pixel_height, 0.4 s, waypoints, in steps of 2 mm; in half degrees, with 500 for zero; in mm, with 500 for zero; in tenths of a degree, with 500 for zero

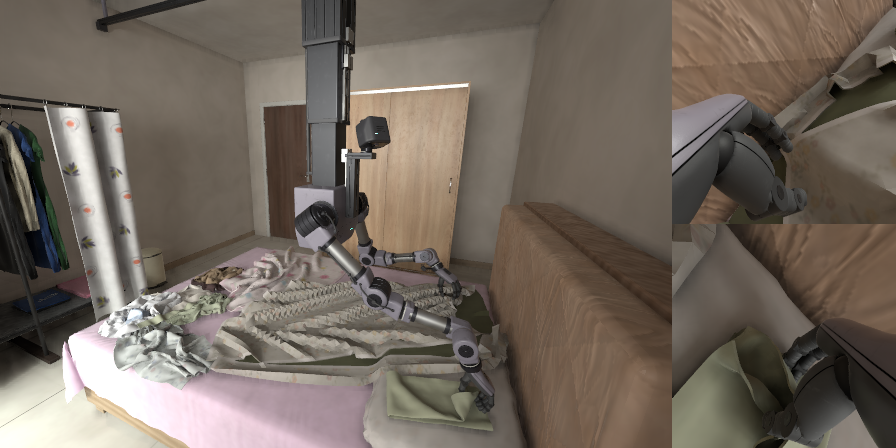R 462 807 770, -28 96 4, 95 28 -15, 39, tips 15 20 124, 23 74 125, 5 73 125, -13 73 122, -34 73 109. L 574 703 1275, 10 99 -11, -69 15 70, 41, tips 15 -19 125, 23 -74 126, 5 -75 125, -13 -75 121, -34 -76 109. Base. Camera 1380, 0 25 97, 100 -1 0

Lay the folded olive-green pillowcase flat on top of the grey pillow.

R473396289499500494499t500500500i500500500m500501500r500500500l500500500 L447295338500500500499t500500500i501500500m500500500r500500501l500500500
